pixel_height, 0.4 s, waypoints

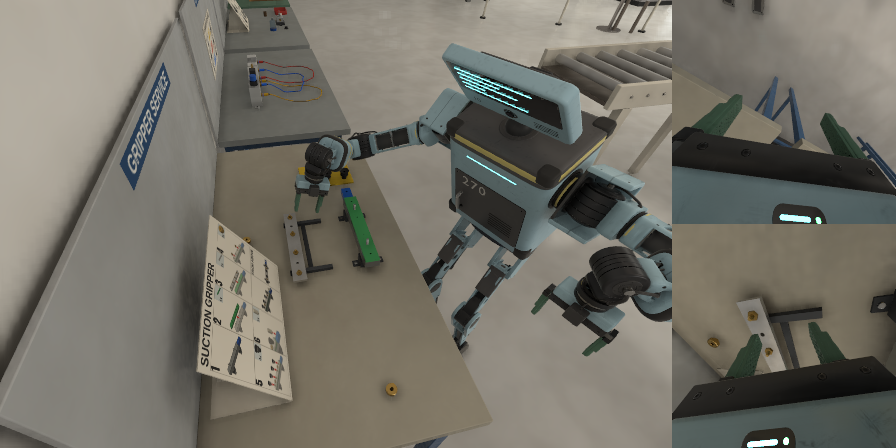R -97 802 888, -23 96 -16, 95 25 19, 66. L 511 686 363, 0 100 0, 57 0 -82, 110. Base. Camera 877, 1 70 71, 100 -1 0

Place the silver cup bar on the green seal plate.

R292234066518499474500 L561328191500500500500
